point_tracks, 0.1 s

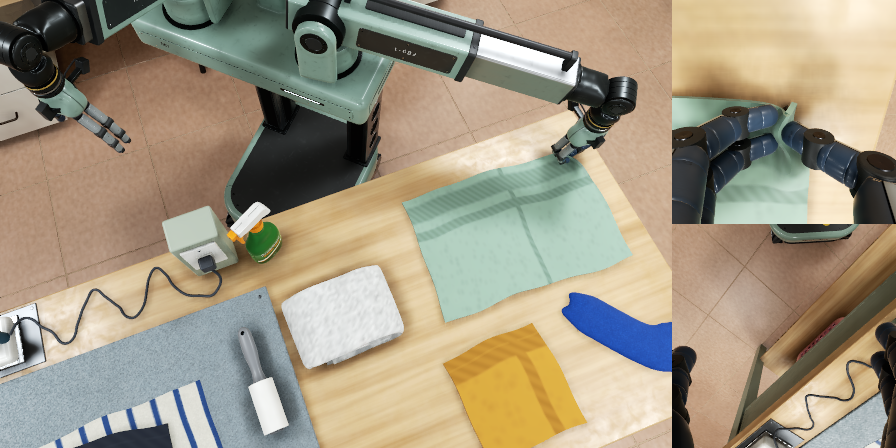R -488 -189 1006, 2 34 94, 91 38 -16, 126, tips 0 -75 146, 12 74 147, -12 74 147. L 564 -169 1227, 3 33 94, 94 -32 8, 2, tips 0 7 140, 12 -12 143, -12 -12 143. Camera 2008, -2 -34 -94
0: (56.3, 93.0, 0.893)
1: (58.6, 115.1, 1.018)
2: (120.0, 141.1, 0.994)
3: (0.000, -0.075, 0.146)
4: (0.012, 0.074, 0.147)
5: (-0.012, 0.074, 0.147)
10: (589.9, 127.7, 1.114)
11: (572.2, 151.7, 1.228)
12: (564.0, 154.5, 1.227)
13: (0.000, 0.007, 0.140)
14: (0.012, -0.012, 0.143)
15: (-0.012, -0.012, 0.143)

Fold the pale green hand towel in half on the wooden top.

0: (56.3, 93.0, 0.893)
1: (58.7, 115.2, 1.018)
2: (120.1, 141.1, 0.994)
10: (589.5, 128.3, 1.117)
11: (572.2, 152.0, 1.231)
12: (563.4, 155.0, 1.229)
13: (0.000, 0.011, 0.143)
14: (0.012, -0.012, 0.144)
15: (-0.012, -0.012, 0.144)
